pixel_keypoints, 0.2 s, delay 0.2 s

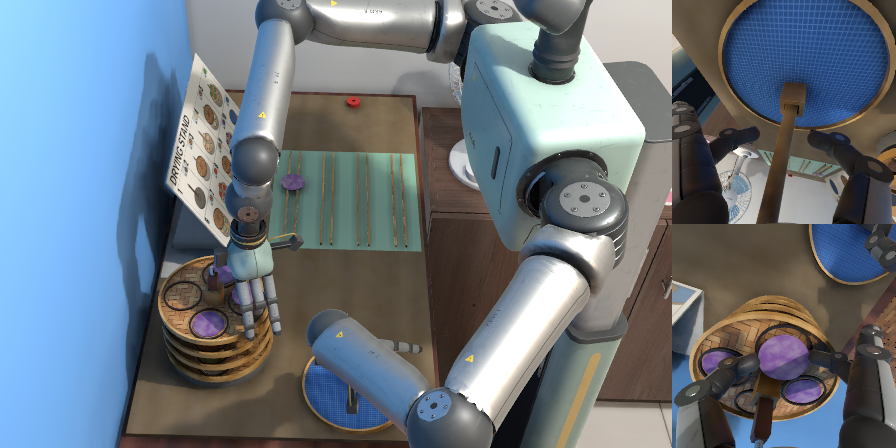R -157 129 1513, -8 72 69, 39 66 -64, 50, tips 0 -35 133, 23 89 140, 0 33 134, -23 82 143. L 43 248 1528, 18 26 95, -98 2 18, 50, tips 0 34 131, 23 -99 132, 0 -33 132, -23 -102 129. Camera 1332, 2 -71 -71

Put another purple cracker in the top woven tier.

R412539501406593498416626504t500504499i500501499m500496499r500500500 L512693500503705500543705500t500500500i500497497m500500500r500499499
